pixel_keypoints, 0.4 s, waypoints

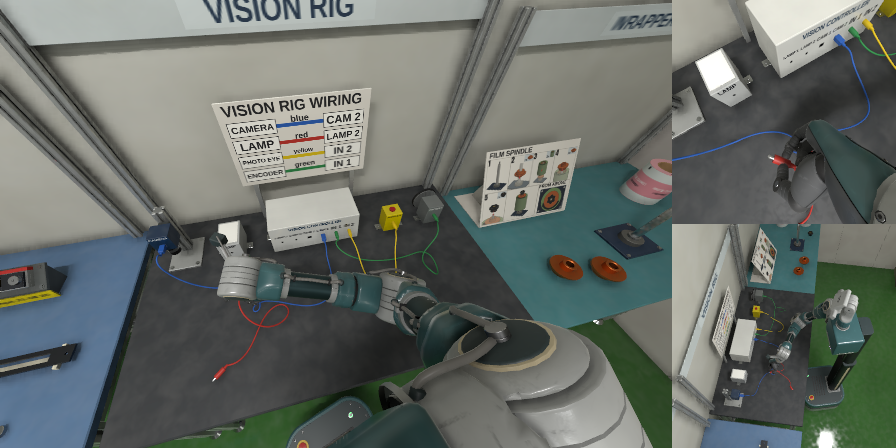R -265 188 632, -67 58 46, 48 -13 87, 1, tips 18 35 106, 19 57 108, 7 45 63, -10 43 56, -22 42 51. Base. Camera 713, 0 -64 -77

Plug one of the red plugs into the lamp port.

R413563567389584584393584569t501507497i500493497r500499501l500500500 B500500500
